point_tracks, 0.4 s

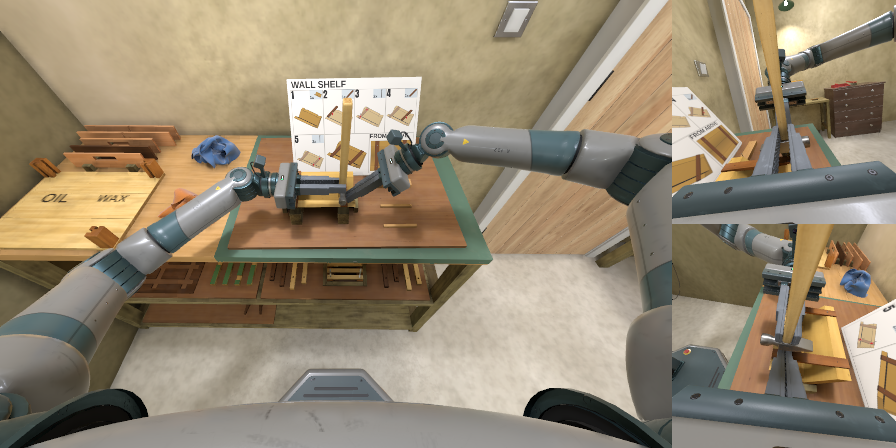R 36 -76 680, -74 42 52, -1 -79 61, 1. L 14 -102 647, 100 1 3, 1 79 -61, 15. Base. Head 0 52. Camera 598, 0 -61 -79
0: (384.6, 172.8, 0.617)
1: (348.1, 198.2, 0.673)
2: (347.8, 192.8, 0.686)
10: (294.8, 184.0, 0.643)
11: (340.6, 189.2, 0.636)
12: (340.2, 180.0, 0.657)
base: (0.000, 0.000, 0.000)
head: (-0.001, 0.908)

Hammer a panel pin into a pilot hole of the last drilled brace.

0: (384.8, 172.3, 0.617)
1: (348.1, 197.6, 0.673)
2: (347.8, 192.4, 0.685)
10: (294.1, 181.0, 0.636)
11: (340.4, 183.9, 0.632)
12: (340.2, 178.7, 0.644)
